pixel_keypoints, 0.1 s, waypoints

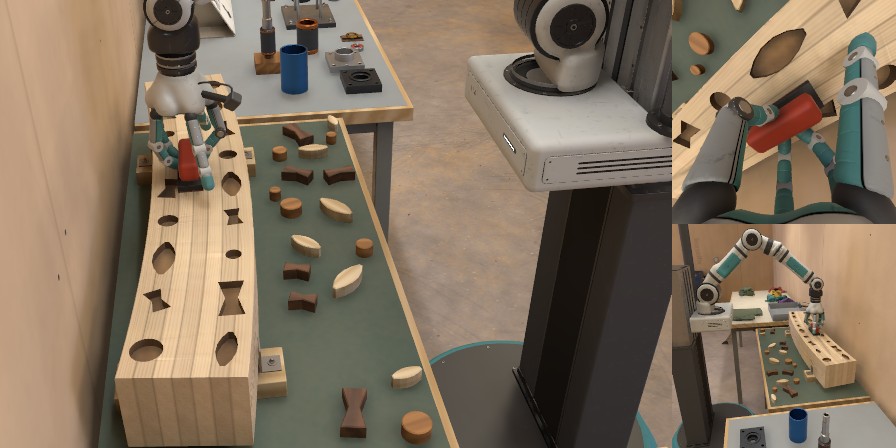R -240 -109 1318, -1 83 55, -99 8 -13, 29, tips 0 -23 146, 100 -33 140, 13 18 146, -12 18 146, -100 -33 140. Base. Camera 826, 0 -83 -56

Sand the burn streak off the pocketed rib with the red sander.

R345281530362381528341384529t500525485i500500500m494479489r505480490l500500500 B501499500
